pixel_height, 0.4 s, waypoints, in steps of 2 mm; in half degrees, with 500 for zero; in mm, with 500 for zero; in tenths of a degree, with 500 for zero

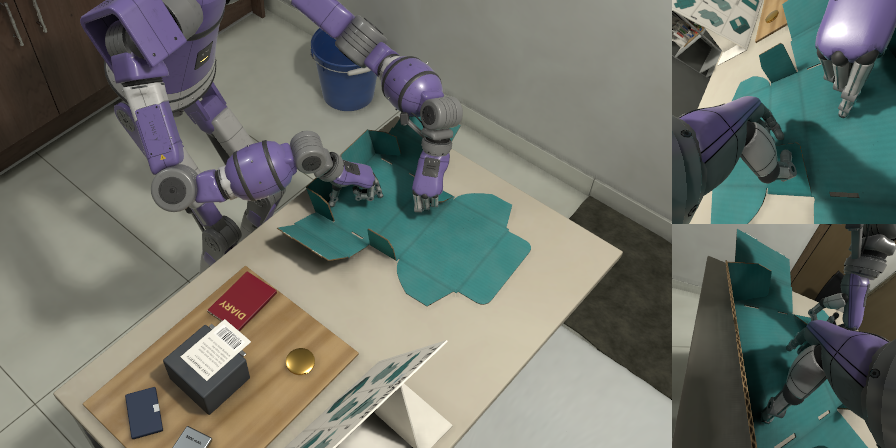R 12 1433 1227, 2 100 0, 98 -2 21, 70, tips 15 -13 123, 15 102 125, 6 44 75, -10 40 66. L 164 1424 1212, 7 98 17, 27 -19 95, 10, tips 18 -27 107, 18 -63 108, 6 -43 74, -10 -41 66. Base. Camera 2246, -2 78 63, 100 3 0

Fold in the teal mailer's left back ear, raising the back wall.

R355203397500499502485t498514503i502487503m500500500r500500501 L442186419481514491496t500500499i501508500m500499500r500500500 B500500500
